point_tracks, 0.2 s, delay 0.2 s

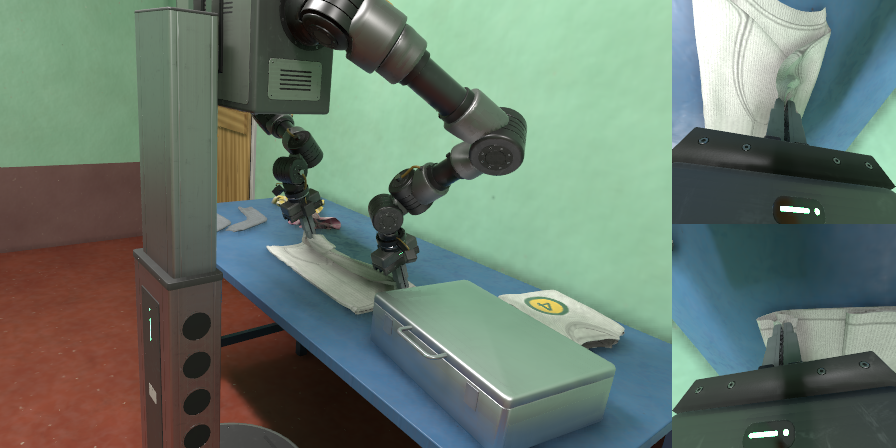R 165 149 1257, 25 83 50, -77 48 -41, 2. L -74 27 1492, 24 83 50, 77 -48 42, 3. Base. Camera 541, 8 -95 -29
0: (392.0, 244.0, 1.198)
1: (404.8, 280.9, 1.262)
2: (398.3, 285.7, 1.253)
10: (298.2, 197.0, 1.432)
11: (312.8, 230.2, 1.497)
12: (306.5, 234.0, 1.487)
base: (0.000, 0.000, 0.000)

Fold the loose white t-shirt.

0: (388.4, 249.6, 1.195)
1: (402.7, 285.1, 1.261)
2: (397.0, 289.7, 1.253)
10: (291.2, 208.0, 1.429)
11: (307.4, 239.8, 1.495)
12: (302.1, 243.5, 1.487)
